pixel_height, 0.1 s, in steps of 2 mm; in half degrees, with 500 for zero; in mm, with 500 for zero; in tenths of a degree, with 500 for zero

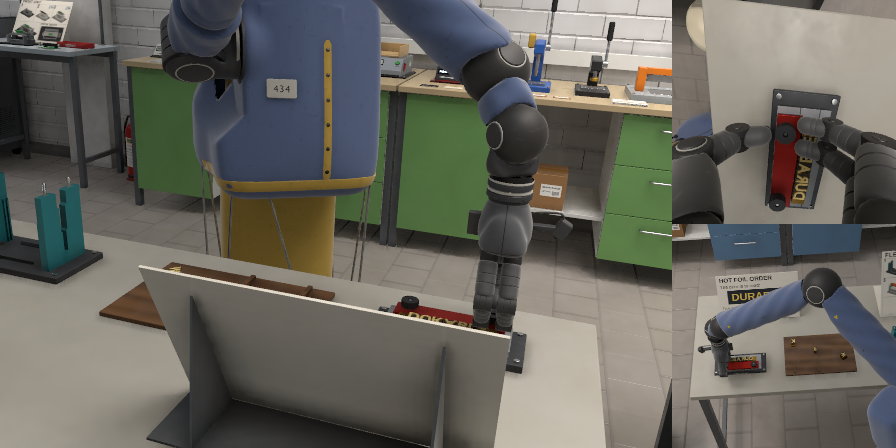R 244 438 837, 1 100 0, -28 0 -96, 28, tips 0 -26 158, 15 24 160, -15 24 160. Base. Camera 1358, 2 35 94, 100 -4 0

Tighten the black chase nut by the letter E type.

R493315460500499500499t500500500i500500500m500500500 B500500500
